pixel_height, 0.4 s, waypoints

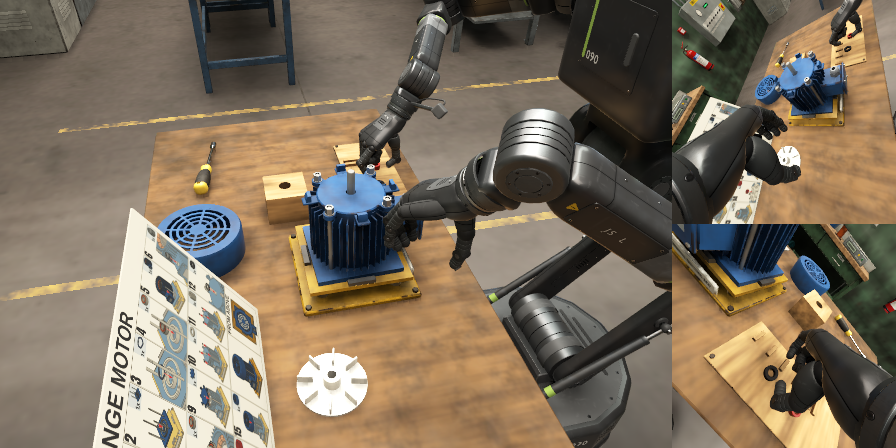R 91 655 982, 0 100 0, -87 0 -50, 23, tips 16 21 106, 16 74 107, 6 43 74, -10 40 66, -21 39 60. L 123 459 503, 0 100 0, 73 0 -69, 59, tips 15 -10 125, 21 -84 126, 4 -84 125, -13 -85 122, -28 -87 109. Base. Camera 702, -1 64 77, 100 1 0

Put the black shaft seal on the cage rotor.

R378171046500447499500t500500500i500499500m500500499r500500500l500500500 L431246244500500500501t500500500m500500500r500500500
